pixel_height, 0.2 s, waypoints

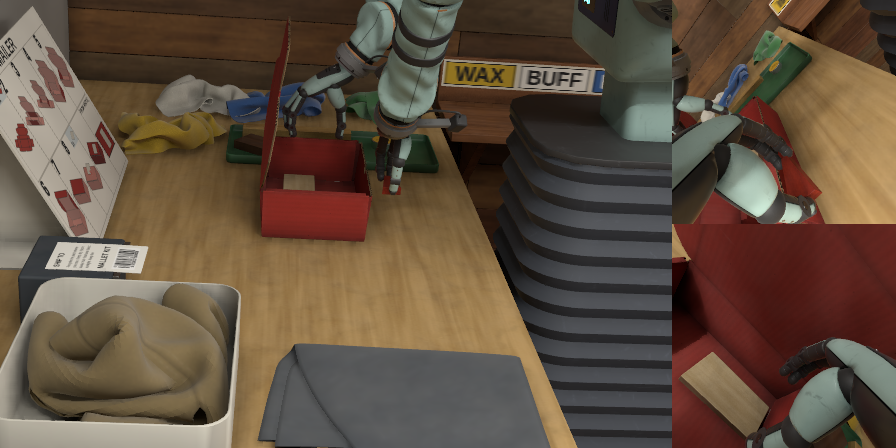R 5 537 1601, 0 100 0, -100 0 -4, 62, tips 12 2 104, 18 76 105, 3 77 105. L 120 551 1441, -1 100 0, 15 1 -99, 41, tips 12 -11 104, 18 -67 105, 4 -63 105. Base. Camera 645, 3 40 92, 100 -7 0

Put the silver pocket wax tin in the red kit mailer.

R328124109500500499500t500500500i500500500m500500500 L382169108500486499485t501491499i499509499m500500500
